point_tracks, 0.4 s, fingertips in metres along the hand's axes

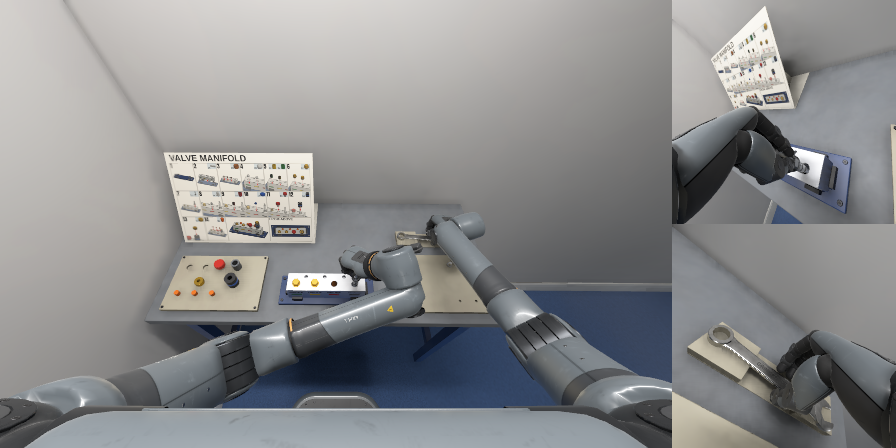R 350 48 902, 0 63 78, 4 -78 63, 26, tips 17 26 124, 25 68 125, 6 68 124, -13 40 67. L 59 133 689, 0 62 79, 72 55 -43, 2, tips 17 -36 123, 24 -52 125, 6 -56 125, -13 -42 57. Base. Head 0 52. Camera 752, 0 -62 -78
0: (442.4, 214.6, 0.809)
1: (432.5, 241.3, 0.888)
2: (429.9, 231.2, 0.917)
3 thumb: (0.017, 0.026, 0.124)
4 index: (0.025, 0.068, 0.125)
5 middle: (0.006, 0.068, 0.124)
6 ring: (-0.013, 0.040, 0.067)
10: (359.4, 247.9, 0.594)
11: (359.2, 273.5, 0.684)
12: (353.3, 268.6, 0.694)
13 thumb: (0.017, -0.036, 0.123)
14 index: (0.024, -0.052, 0.125)
15 middle: (0.006, -0.056, 0.125)
16 ring: (-0.013, -0.042, 0.057)
base: (0.000, 0.000, 0.000)
head: (0.000, 0.900)

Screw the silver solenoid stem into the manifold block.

0: (442.5, 214.6, 0.809)
1: (432.6, 241.4, 0.888)
2: (430.0, 231.2, 0.917)
3 thumb: (0.017, 0.025, 0.124)
6 ring: (-0.013, 0.040, 0.066)
10: (358.9, 248.8, 0.599)
11: (358.5, 273.9, 0.690)
12: (353.1, 269.4, 0.698)
13 thumb: (0.020, -0.054, 0.116)
14 index: (0.023, -0.044, 0.121)
15 middle: (0.006, -0.046, 0.120)
head: (0.002, 0.900)
